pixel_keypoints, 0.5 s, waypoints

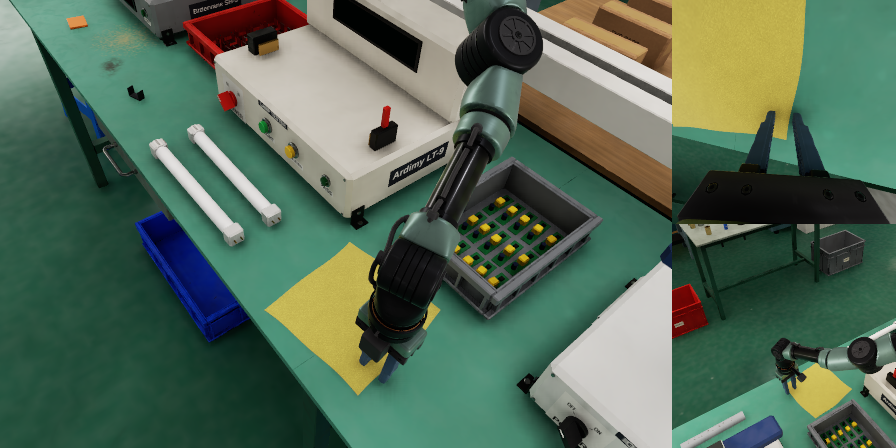R 57 203 732, -10 62 78, 72 58 -38, 25. Camera 696, 5 -66 -75

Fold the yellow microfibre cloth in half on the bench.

R553655504
